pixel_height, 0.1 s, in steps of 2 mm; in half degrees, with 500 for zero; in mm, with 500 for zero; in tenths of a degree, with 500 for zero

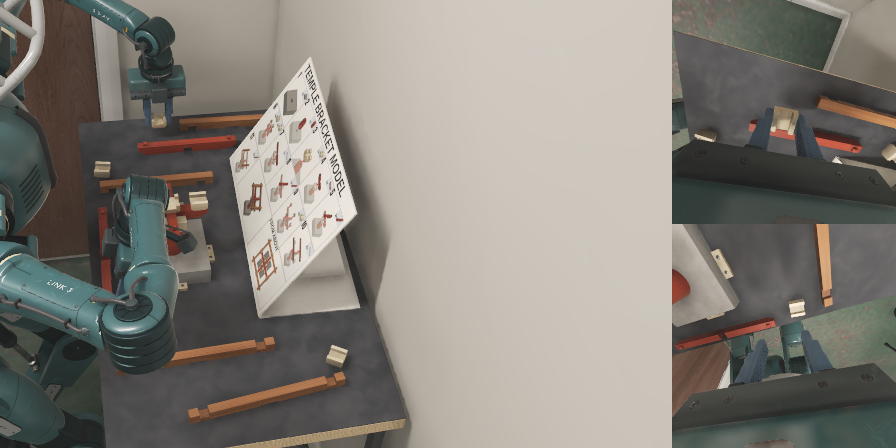R -225 1233 981, -22 98 -3, 17 1 -98, 48. L -231 1306 1482, 0 100 0, 97 0 26, 30. Base. Camera 2200, 8 73 68, 99 -11 0

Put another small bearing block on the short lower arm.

R119303467499502506500 L157113453500500500494
